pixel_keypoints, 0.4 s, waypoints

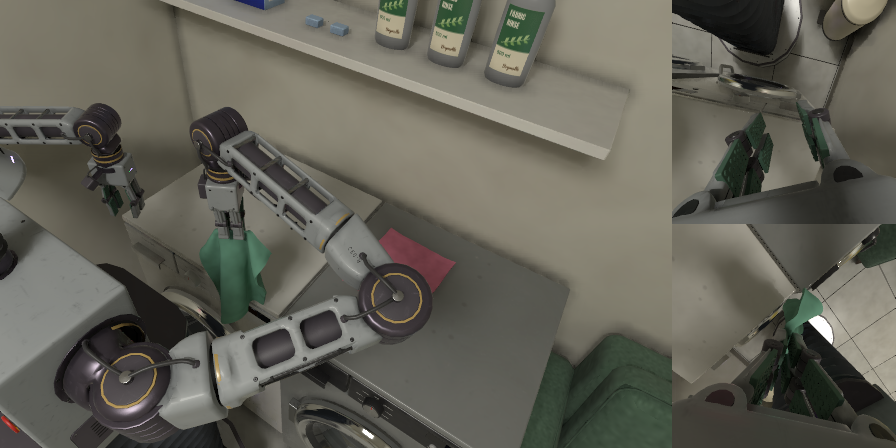R -215 11 894, -8 71 70, -1 70 -71, 5. L -526 -47 1087, -7 71 70, -100 -9 -1, 44. Camera 1788, 7 -71 -70

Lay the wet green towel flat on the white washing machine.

R403429679407482659406490667 L278414501279469501304473501
